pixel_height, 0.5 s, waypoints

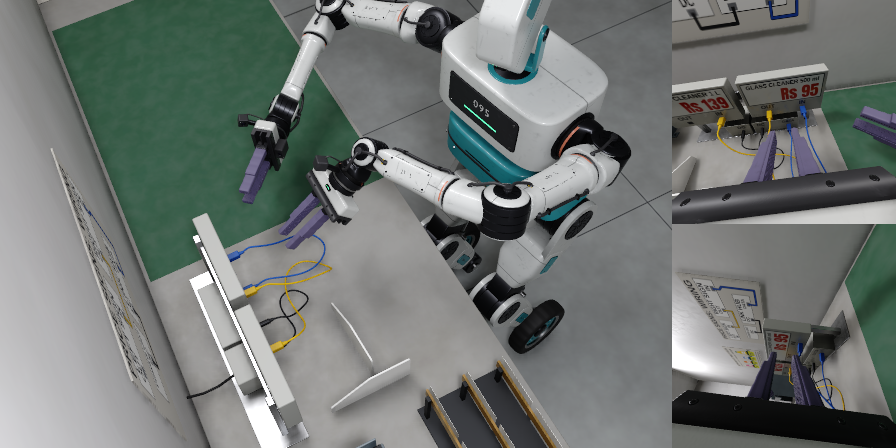R -308 1356 939, -29 -2 -96, 2 100 -2, 28. L -203 1326 801, -70 63 -33, -43 -1 90, 28. Base. Camera 1522, -7 85 53, 100 8 0

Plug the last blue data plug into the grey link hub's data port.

R247186175501500501500 L291231212500500500500 B500500500
